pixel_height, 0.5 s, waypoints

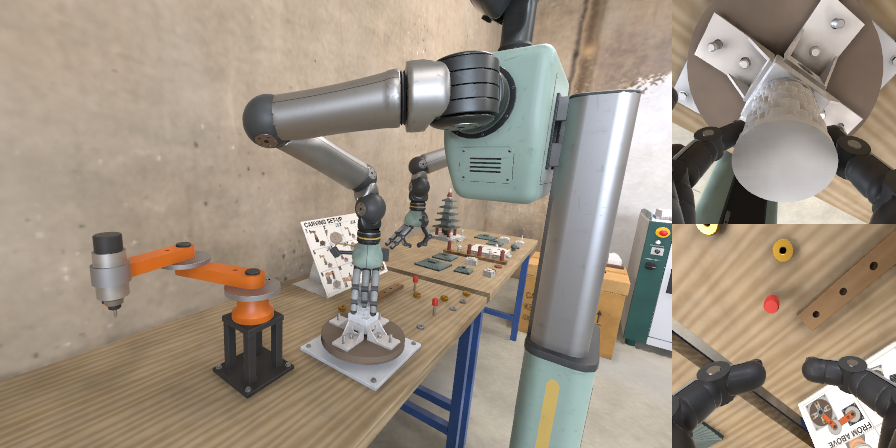R 316 316 1200, 0 100 0, -98 0 -20, 22, tips 0 -21 129, 23 101 130, 0 19 131, -23 102 129. L 90 344 786, 0 100 0, 14 0 99, 49, tips 0 35 145, 23 -78 145, 0 -32 146, -23 -78 145. Base. Camera 496, 1 19 98, 100 -4 0

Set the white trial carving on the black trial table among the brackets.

R413246180499500501501t500500500i500502499m500501500r500499500 L364299141500500500485t500480494i500500500m500530490r500500500 B500500500
